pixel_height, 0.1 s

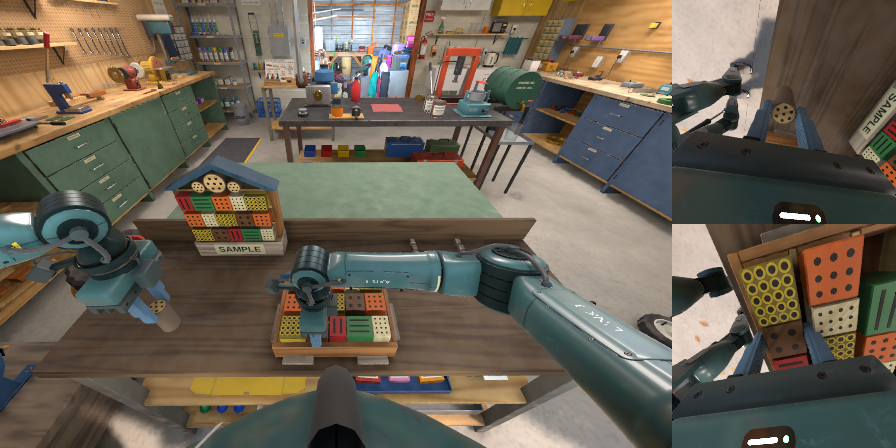R -42 520 257, 0 100 0, 0 0 100, 52. L -336 399 238, 0 100 1, -4 -1 100, 33. Base. Head 0 40. Camera 588, 0 64 77, 100 0 0

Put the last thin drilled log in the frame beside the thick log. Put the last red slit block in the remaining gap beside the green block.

R316322089500500500500 L154305190500500500467 B500500500
